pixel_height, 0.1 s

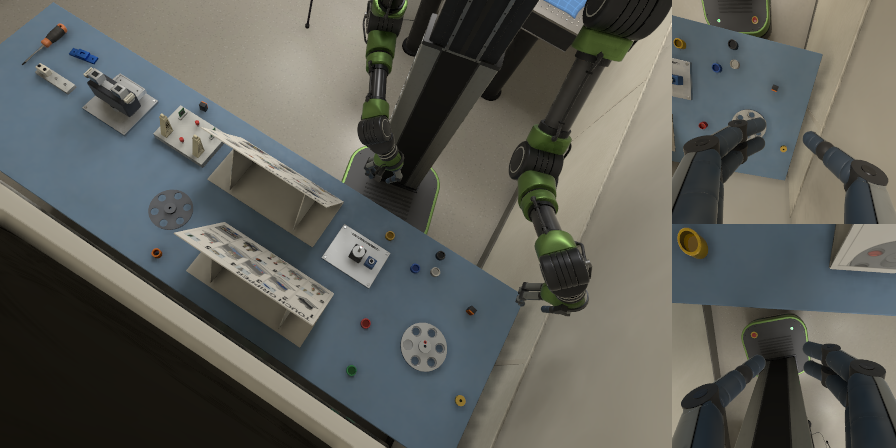R 284 1237 621, 0 100 0, -92 0 40, 41, tips 0 -29 146, 12 29 146, -12 29 146. L 600 992 172, 0 100 0, 91 0 -42, 40, tips 0 29 145, 12 -28 146, -12 -28 146. Base. Camera 1328, 10 93 34, 99 -11 0

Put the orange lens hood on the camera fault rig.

R380175091500500500501t500499499i500499500m500499500 L535303336500500500501t500500500i500500500m500500500 B502496495
